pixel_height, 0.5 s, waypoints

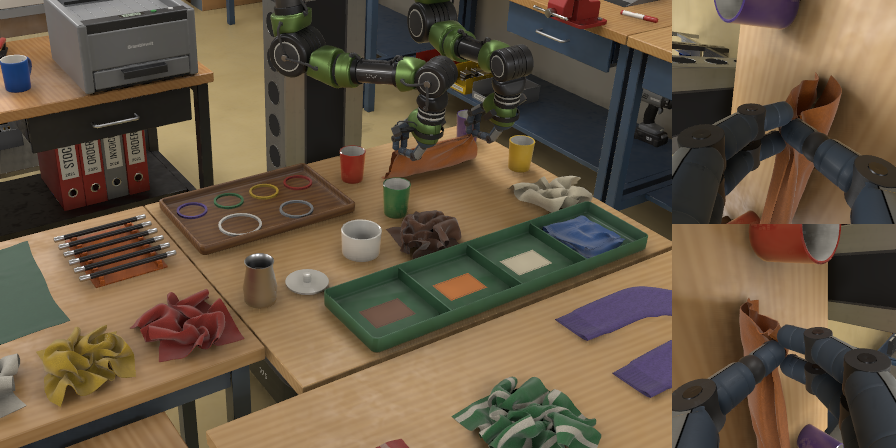R 167 898 1900, -36 71 61, -36 -71 61, 0, tips 0 -8 146, 12 4 147, -12 4 147. L 352 904 2013, -37 71 61, 47 70 -54, 0, tips 0 7 144, 12 -3 146, -12 -5 147. Base. Camera 1003, 1 50 86, 100 -1 0

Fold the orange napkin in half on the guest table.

R409158090508500505500t500520490i500486493m500484492 L483139086508500505501t500485493i500511494m500513494 B500500500
